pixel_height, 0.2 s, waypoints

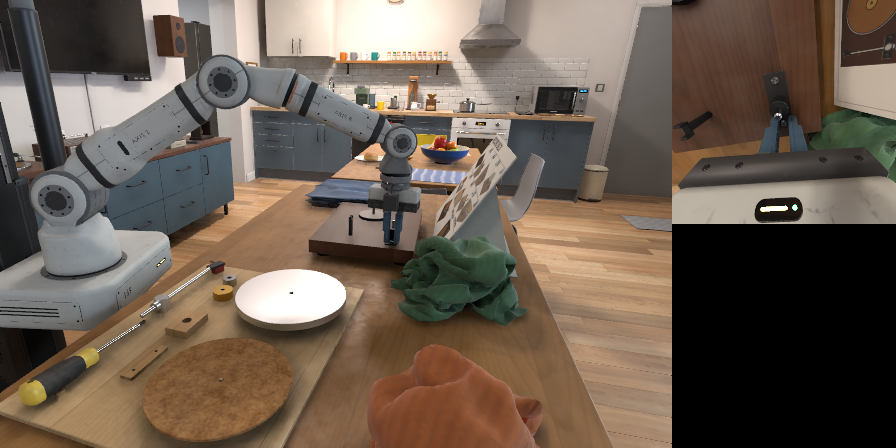R 136 340 884, 0 100 0, 94 0 -34, 13. Base. Camera 401, 1 33 94, 100 -2 0

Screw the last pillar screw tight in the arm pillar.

R391236062500445500500 B500500500
